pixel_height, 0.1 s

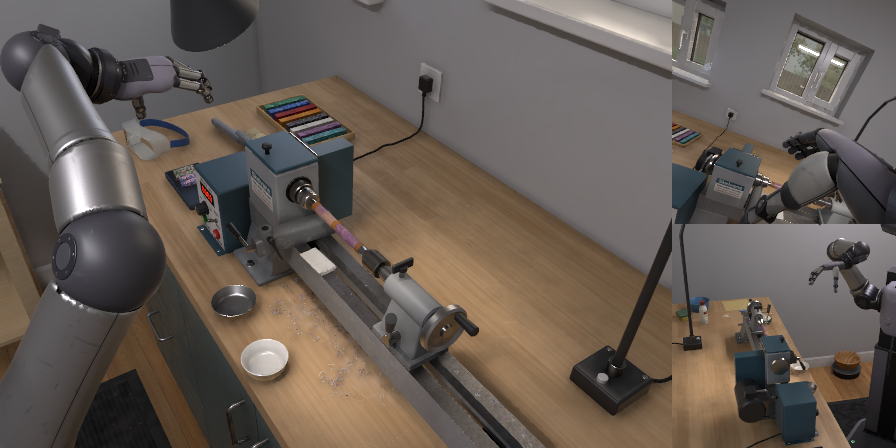R -229 370 778, 11 81 57, 91 -31 27, 81, tips 12 -7 104, 18 86 105, 3 86 105, -10 87 102. Camera 817, 0 60 80, 100 0 0

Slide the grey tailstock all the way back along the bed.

R205133413491498494498t500502501i500498501m500500500r500499500
